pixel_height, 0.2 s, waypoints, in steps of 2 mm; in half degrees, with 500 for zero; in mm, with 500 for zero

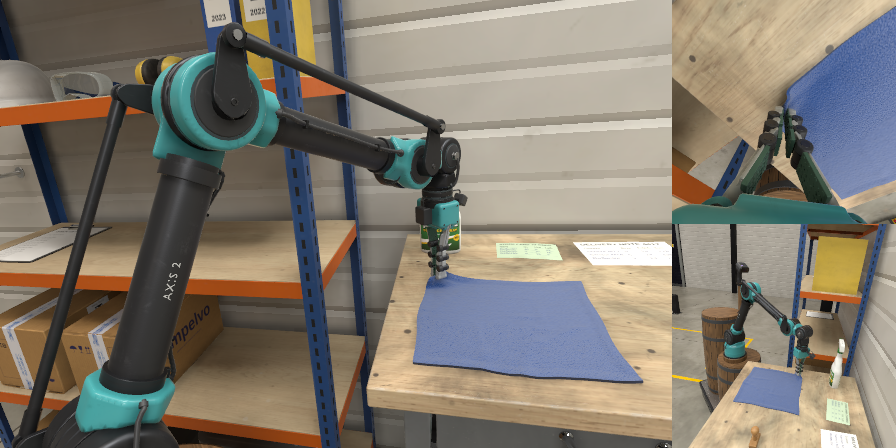R 194 393 837, 0 100 0, 43 0 -90, 4. Camera 1333, -3 30 95, 100 9 0

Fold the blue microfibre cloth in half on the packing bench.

R439257488500517500496
